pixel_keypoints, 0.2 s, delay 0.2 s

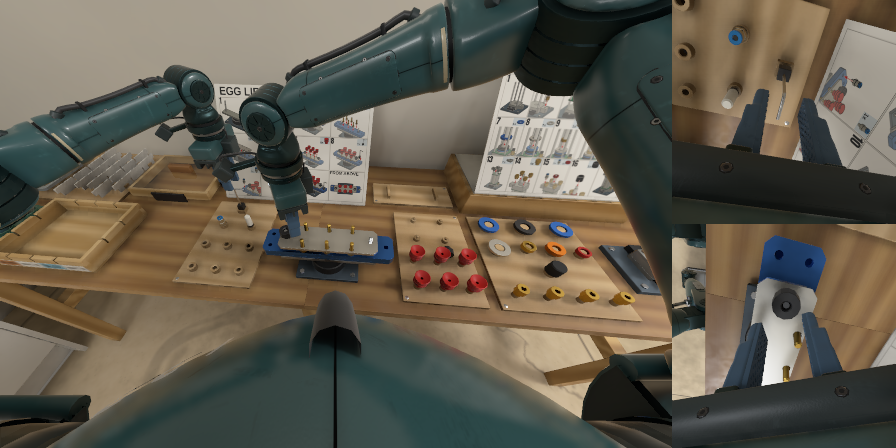R -87 -2 444, -2 66 75, -37 -71 60, 33. L -262 -107 558, 0 66 75, 7 -75 66, 29. Base. Head 0 49. Camera 455, 0 -66 -75

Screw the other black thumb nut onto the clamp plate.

R508412515511504503495481495 L375366500398426500391444500 B500500500
